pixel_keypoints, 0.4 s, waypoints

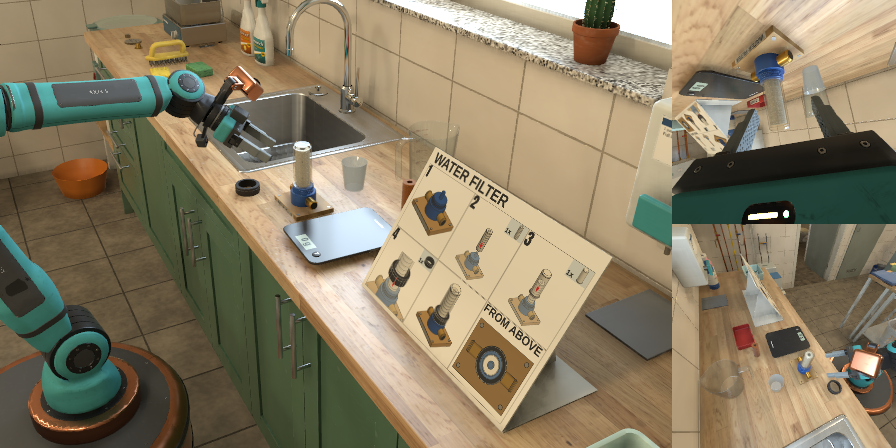R -158 -171 1572, 82 52 25, 5 -49 87, 73. Base. Camera 771, 0 -87 -50

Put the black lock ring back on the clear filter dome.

R370369485422411514406387511 B500500500
